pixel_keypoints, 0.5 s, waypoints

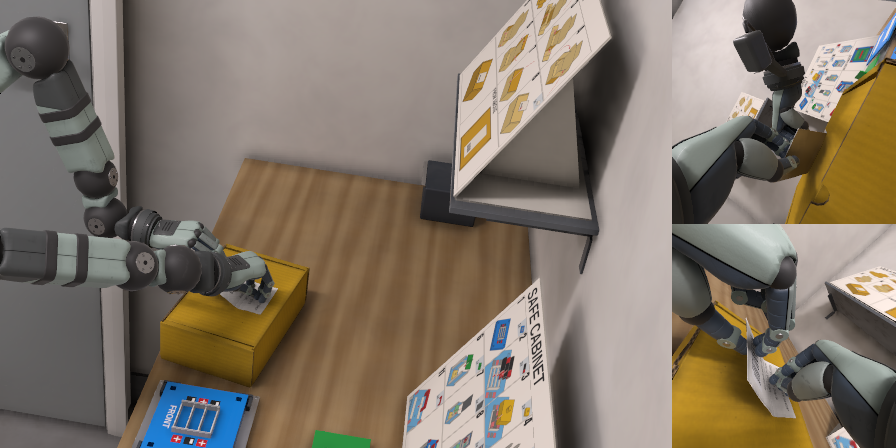R -136 109 1544, 16 62 77, 73 -60 33, 0, tips 10 42 101, 17 38 104, 1 42 105, -11 42 103. L -192 71 1547, 72 61 34, -63 35 69, 1, tips 13 -33 103, 16 -48 105, 5 -45 105, -9 -36 48. Base. Camera 1812, 10 -83 -54

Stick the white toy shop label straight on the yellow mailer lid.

R385530505398603504408592504t503507497i500495498m502496499r500501500 L311495505361568511376555499t499516500i503493500m500489500r500502507 B500500500
